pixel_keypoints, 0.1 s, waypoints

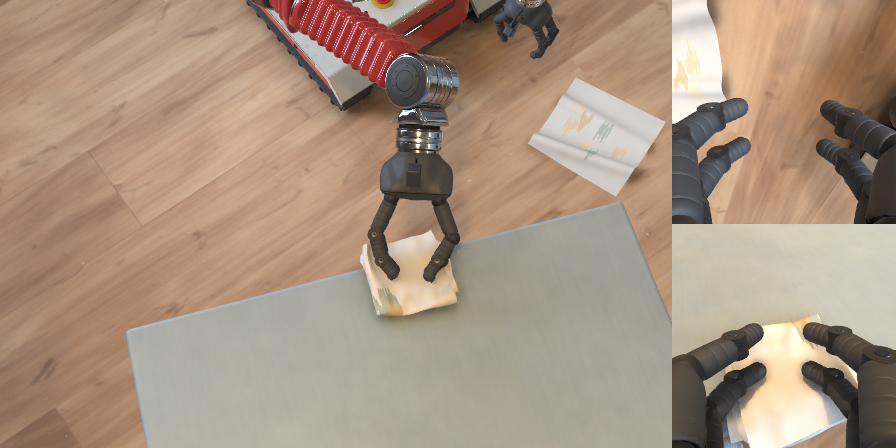R 97 56 1436, -5 99 9, -99 -6 9, 30, tips 19 -23 147, 18 23 147, -18 23 147, -18 -24 147. L 395 -389 2356, 5 42 91, -81 -52 29, 57, tips 18 36 147, 18 -37 147, -18 -37 146, -18 37 146. Camera 2164, -6 -42 -91

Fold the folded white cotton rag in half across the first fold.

R578426501594567501552563501i500500500m500500499r500500500 L691173500669209501702237500t500501499i500500500m500501500r500499500
